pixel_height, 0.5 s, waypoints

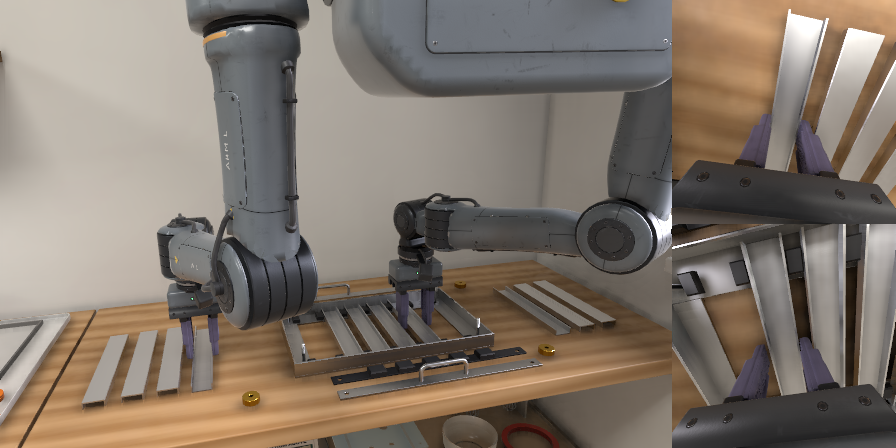R 146 439 897, 0 100 0, -97 0 -23, 40. L -256 440 802, 0 100 0, -97 0 -24, 33. Base. Camera 458, -1 26 97, 100 3 0

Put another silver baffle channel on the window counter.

R414318019500500500488 L202349015500500500515 B500500500
